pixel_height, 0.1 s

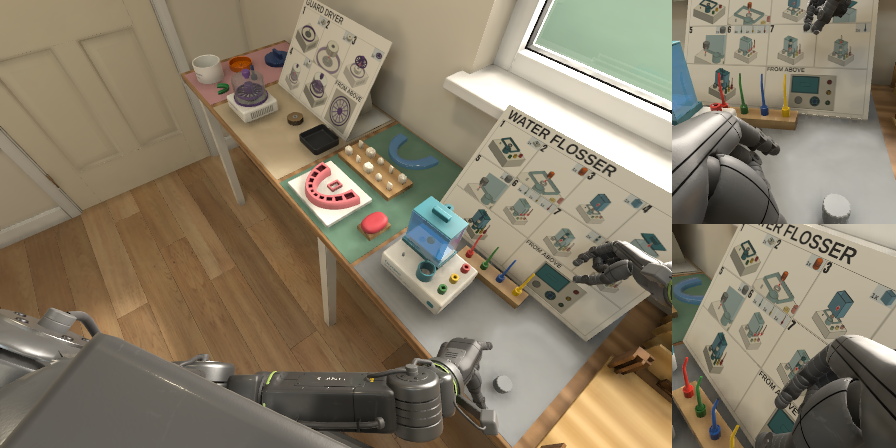R 423 509 283, -46 87 19, 40 1 92, 12, tips 12 22 105, 12 57 106, 5 37 62, -9 34 55, -18 32 50. L 248 596 134, 61 78 -15, -34 9 -94, 61, tips 13 11 103, 13 -89 104, 5 -37 62, -9 -33 56, -18 -33 50. Base. Camera 684, 0 80 60, 100 0 0

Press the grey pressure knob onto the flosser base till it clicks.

R579269175500500500499t500500500i500500500m500500500r500500500l500500500 L501391095490500501500t500500500i500500500m500500500r501500500l500500500 B500500500
